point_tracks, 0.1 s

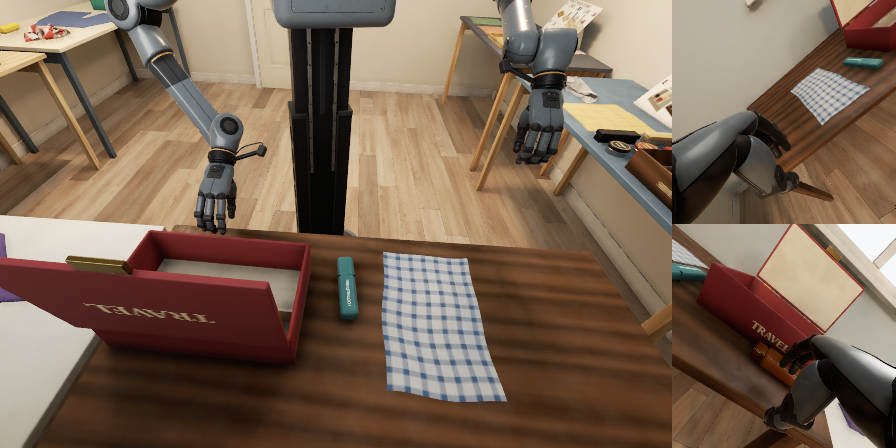R -272 -9 783, -5 89 46, -8 45 -89, 63, tips 17 7 123, 27 86 125, 6 87 125, -16 87 121. L 429 -165 741, -4 72 69, 10 -69 72, 32, tips 17 -23 124, 26 -71 125, 6 -71 125, -15 -71 121. Base. Camera 582, 3 -73 -69
0: (218.4, 172.2, 0.728)
1: (230.3, 212.2, 0.820)
2: (217.0, 227.3, 0.746)
3: (0.017, 0.007, 0.123)
4: (0.027, 0.086, 0.125)
5: (0.006, 0.087, 0.125)
6: (-0.016, 0.087, 0.121)
10: (546.1, 100.5, 0.658)
11: (517.0, 145.9, 0.759)
12: (524.0, 157.6, 0.722)
13: (0.017, -0.023, 0.124)
14: (0.026, -0.071, 0.125)
15: (0.006, -0.071, 0.125)
16: (-0.015, -0.071, 0.121)
base: (0.000, 0.000, 0.000)

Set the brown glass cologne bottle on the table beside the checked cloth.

0: (218.5, 173.2, 0.725)
1: (230.5, 213.1, 0.817)
2: (217.0, 228.5, 0.743)
3: (0.017, 0.006, 0.123)
4: (0.027, 0.087, 0.125)
5: (0.006, 0.088, 0.125)
6: (-0.016, 0.088, 0.121)
10: (546.2, 100.4, 0.657)
11: (517.1, 145.9, 0.759)
12: (524.1, 157.6, 0.722)
13: (0.017, -0.022, 0.124)
15: (0.006, -0.070, 0.124)
